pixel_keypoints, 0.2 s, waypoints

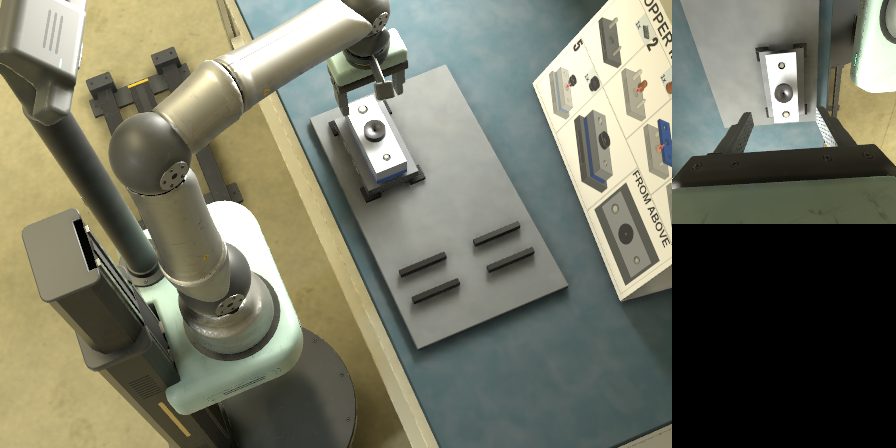R 54 -198 1615, 9 42 90, -92 38 -9, 80. Camera 1561, -9 -43 -90

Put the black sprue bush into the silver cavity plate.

done
